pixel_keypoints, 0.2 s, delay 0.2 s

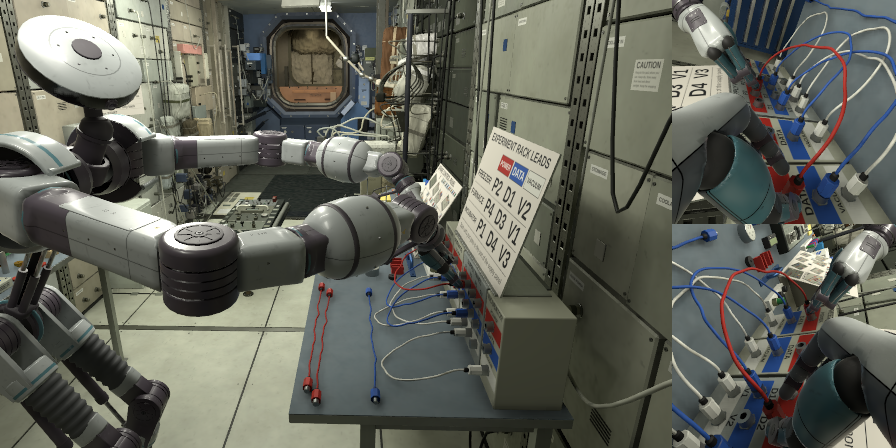R 284 126 1112, 65 73 23, 2 -32 95, 13, tips 23 35 153, 23 81 155, 9 56 81. L 295 42 1364, 64 74 22, 5 -33 94, 12, tips 22 -36 153, 24 -82 155, 9 -55 81. Base. Camera 653, -1 -95 -32

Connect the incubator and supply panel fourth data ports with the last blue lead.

R562515459595580446594569454t498495500i499504500m499499510 L553463489576504494578511488t499506500i499496500m500501511 B500500500
